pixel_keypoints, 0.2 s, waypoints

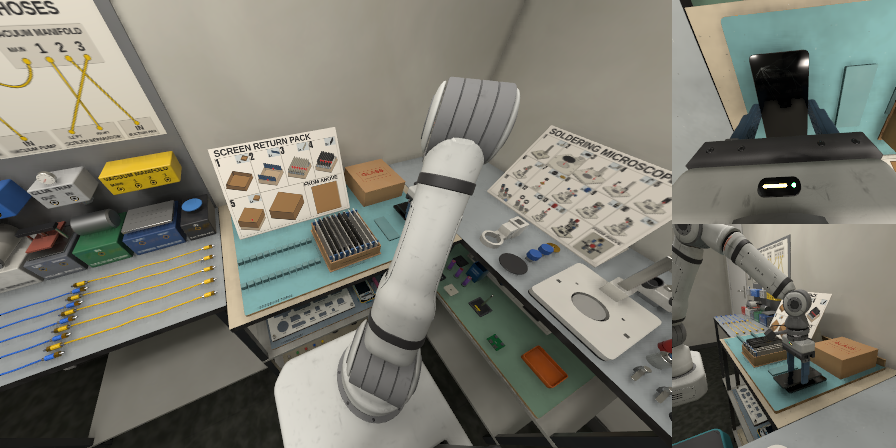R 293 -38 807, 0 69 72, -92 28 -27, 67. Base. Head -23 46. Camera 612, 0 -69 -72

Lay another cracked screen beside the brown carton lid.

R591439490589476490572484493
